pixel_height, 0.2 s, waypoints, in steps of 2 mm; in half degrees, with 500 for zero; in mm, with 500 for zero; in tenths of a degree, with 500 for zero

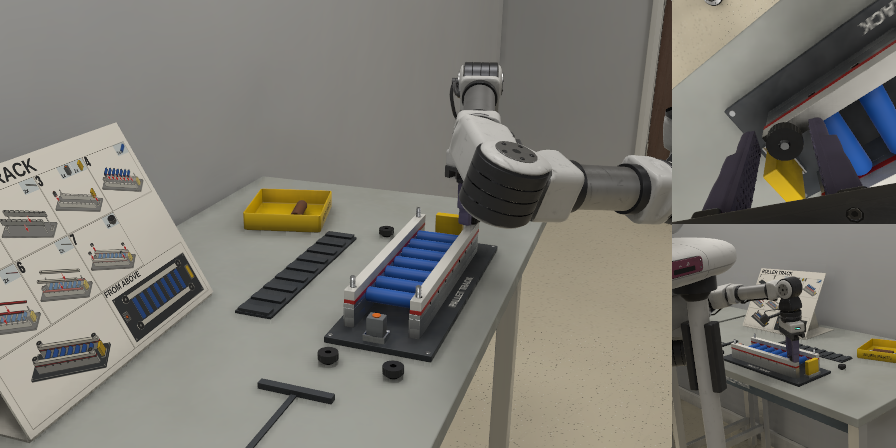R 232 451 1300, 0 100 0, -70 0 -71, 40. Base. Camera 1354, 0 34 94, 100 1 0

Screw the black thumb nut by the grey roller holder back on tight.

R472204459500499500500 B500500500
